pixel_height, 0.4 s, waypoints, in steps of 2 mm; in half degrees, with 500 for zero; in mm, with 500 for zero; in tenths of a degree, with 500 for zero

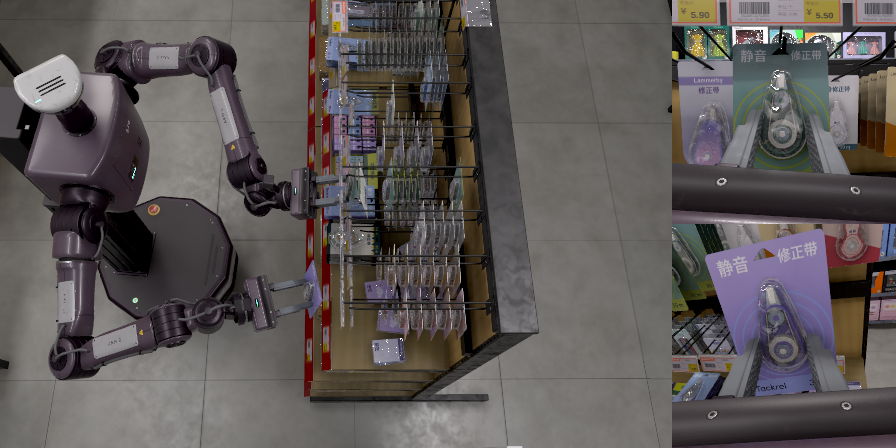R -50 1274 336, 94 18 28, 26 11 -96, 40. L 35 1216 562, 91 -40 -5, -1 10 -99, 39. Base. Camera 2490, 2 93 37, 100 -2 0

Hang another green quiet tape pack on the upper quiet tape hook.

R303293608500500500494 L346188636500498495525 B500500500
